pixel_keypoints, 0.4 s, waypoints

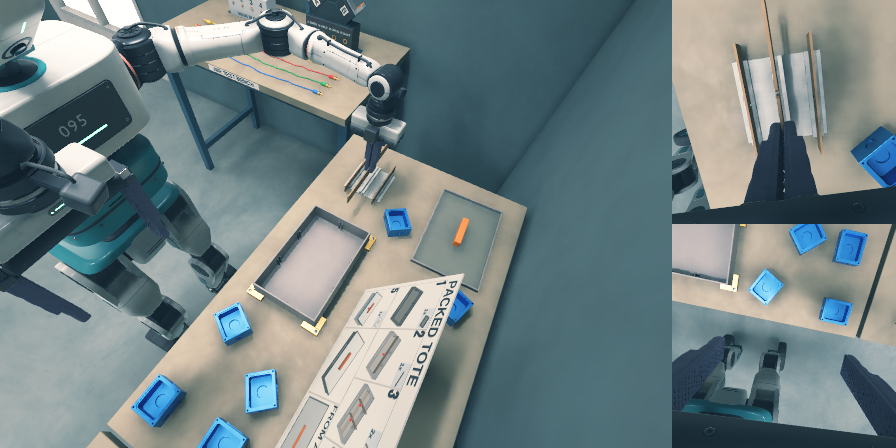R -292 59 437, -4 56 83, -46 73 -51, 128. L 98 -164 914, -4 56 83, 86 44 -25, 3. Base. Camera 1629, 4 -56 -83

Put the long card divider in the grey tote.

R228489500 L523389421520442429516439427
